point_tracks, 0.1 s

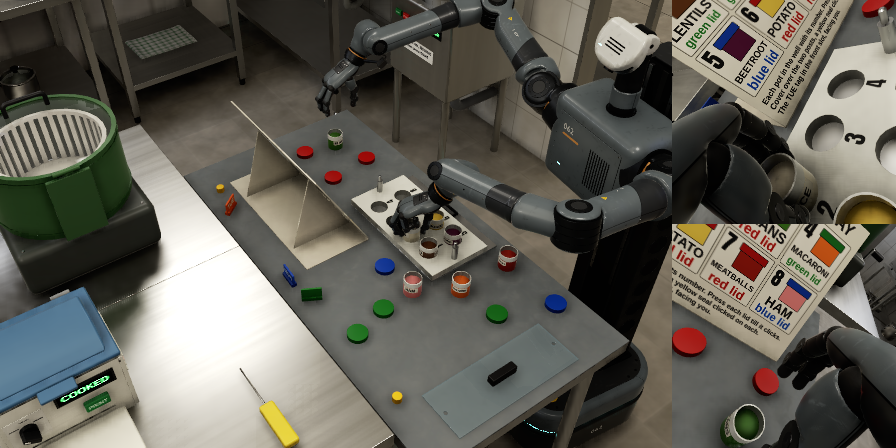R 10 -342 2127, 3 73 68, -90 31 -29, 70, tips 17 3 124, 28 90 124, 6 90 125, -13 40 67. L 195 13 1876, 2 72 69, 100 1 -4, 38, tips 17 -20 123, 26 -74 125, 6 -73 124, -14 -43 56. Base. Camera 1349, -3 -73 -68
0: (337.4, 69.2, 2.045)
1: (352.4, 101.2, 2.140)
2: (324.5, 109.4, 2.114)
3: (0.017, 0.003, 0.124)
4: (0.028, 0.090, 0.124)
5: (0.006, 0.090, 0.125)
6: (-0.013, 0.040, 0.067)
10: (413.4, 192.7, 1.794)
11: (422.3, 228.1, 1.875)
12: (399.7, 227.8, 1.878)
13: (0.017, -0.020, 0.123)
14: (0.026, -0.074, 0.125)
15: (0.006, -0.073, 0.124)
16: (-0.014, -0.043, 0.056)
base: (0.000, 0.000, 0.000)

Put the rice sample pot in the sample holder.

10: (413.3, 193.8, 1.796)
11: (419.2, 229.1, 1.877)
12: (402.4, 228.9, 1.879)
13: (0.019, -0.035, 0.120)
14: (0.025, -0.066, 0.123)
15: (0.006, -0.067, 0.122)
16: (-0.013, -0.042, 0.056)
